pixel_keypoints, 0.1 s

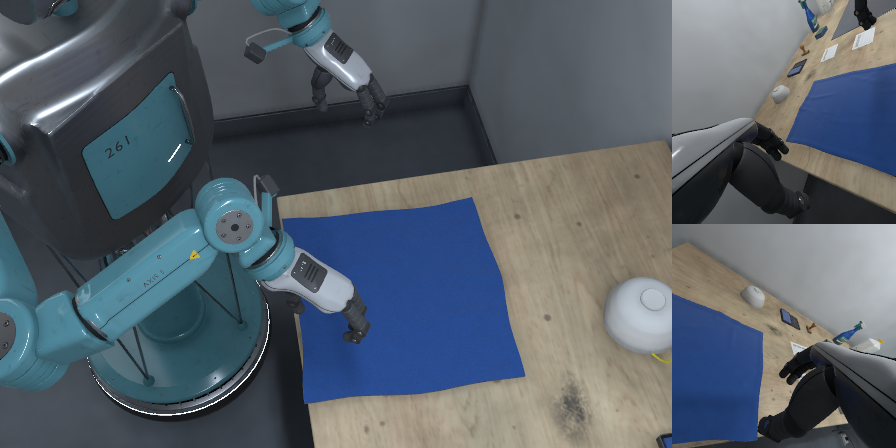R -14 121 976, 2 56 83, 91 33 -24, 60, tips 15 9 124, 21 84 126, 4 84 125. L 15 -174 1164, 2 56 83, -91 -33 24, 60, tips 15 -9 124, 21 -84 126, 4 -84 125. Camera 1041, -2 -56 -83

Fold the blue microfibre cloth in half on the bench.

R483590513466649507509667516t500511500i500489500m500488500 L494277497478354494514367501t500489500i500511500m500512500
